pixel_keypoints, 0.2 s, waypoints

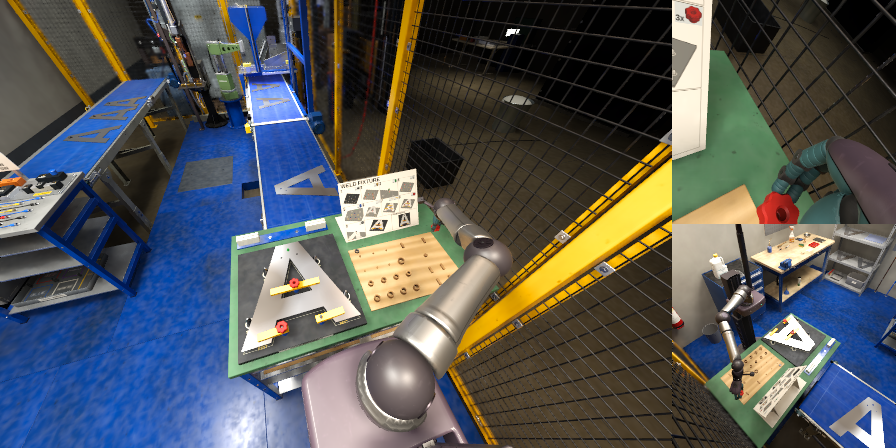R 479 12 1076, -1 69 73, 67 -53 52, 34, tips 15 22 124, 23 70 125, 6 71 125, -10 42 56, -22 42 51. Base. Camera 897, 0 -69 -72

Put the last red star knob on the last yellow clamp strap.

R607475451593506459598501451t503533489i498484496m500483494r500501499l501499500
